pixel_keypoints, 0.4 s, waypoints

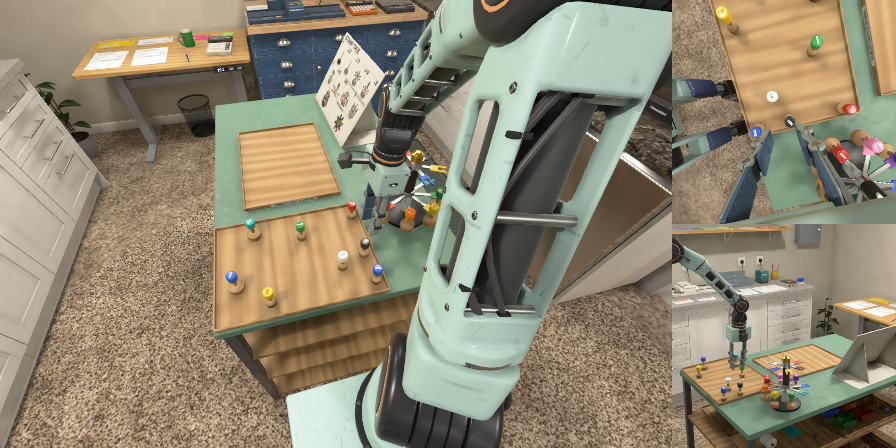R 82 -9 706, -10 66 75, -26 -74 62, 40. Base. Head -15 50. Camera 703, 0 -64 -77

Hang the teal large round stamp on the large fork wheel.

R470418549473489544464465538 B500500500 E500500
